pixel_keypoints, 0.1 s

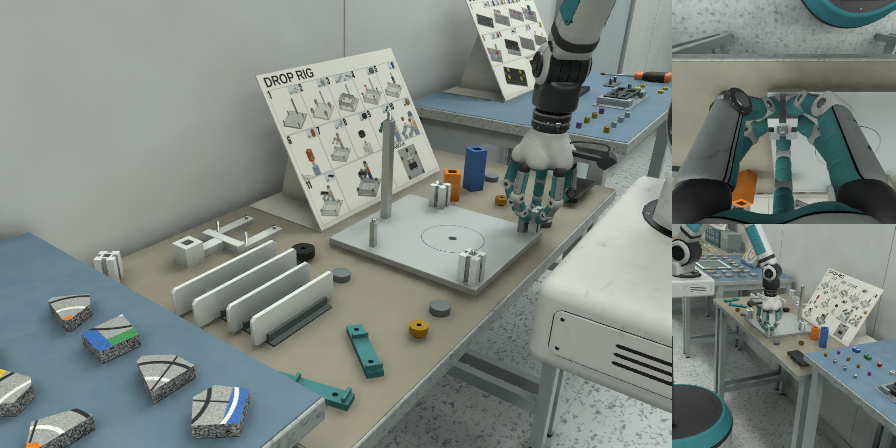R 344 -21 1030, -2 90 43, -100 -4 3, 25, tips 0 -19 145, 17 -6 146, 11 15 146, -15 19 147, -19 -8 146. Base. Camera 471, 0 -91 -42

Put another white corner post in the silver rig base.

R708382500710482500680480500t500499500i501500500m501502500r499502500l498500500 B500500500
